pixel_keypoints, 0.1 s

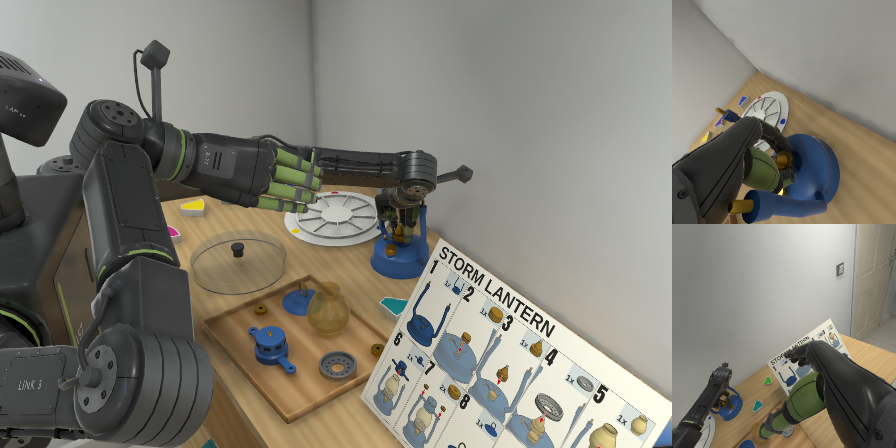R -82 -68 906, 30 11 95, 94 15 -32, 96, tips 15 -12 123, 21 106 124, 4 106 125, -13 107 122, -28 104 102. L 139 19 1479, 2 85 53, 27 51 -82, 21, tips 16 -28 124, 23 -62 125, 6 -67 125, -10 -43 56, -22 -42 51. Base. Camera 870, -2 -85 -53

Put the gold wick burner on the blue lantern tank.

R394390500395410500477428500 L567439501568519505564509497t501480494i499507498m500512496r500500500l501500501
